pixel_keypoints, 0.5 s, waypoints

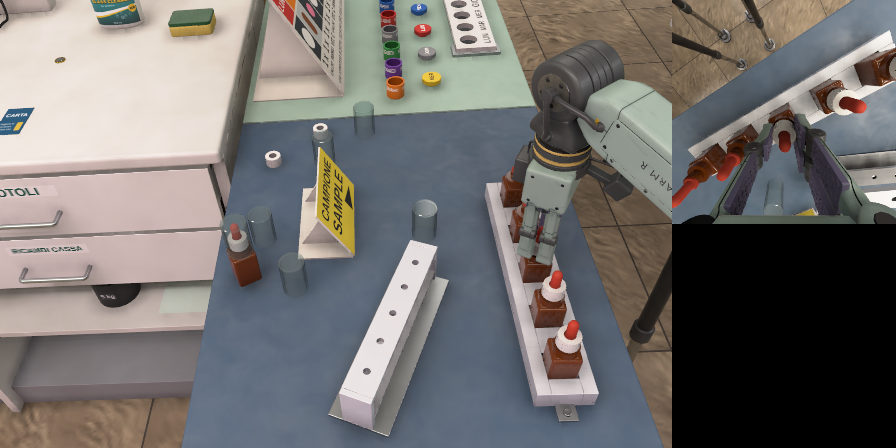R 272 21 823, 8 69 71, -51 64 -57, 25. Base. Camera 715, -8 -70 -71

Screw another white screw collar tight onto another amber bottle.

R718421501707510497695536505
